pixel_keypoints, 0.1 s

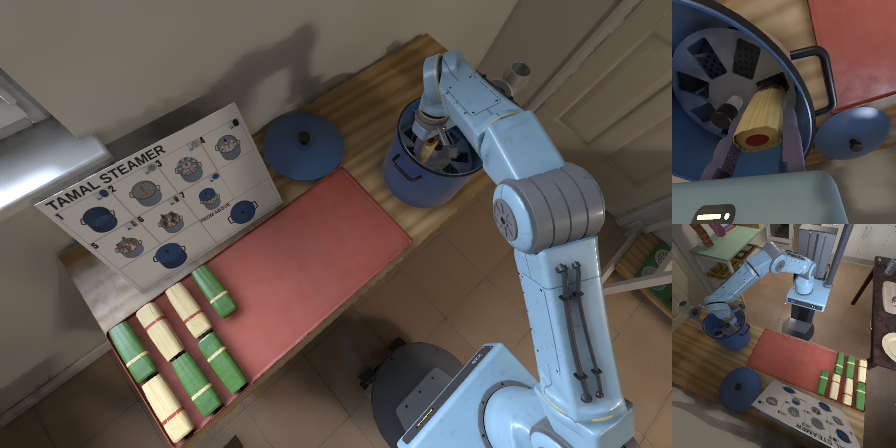R 203 -183 767, -2 48 88, -85 45 -27, 42. Base. Camera 1655, 8 -37 -93

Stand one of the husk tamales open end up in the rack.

R596329507590382504573394508 B500500500
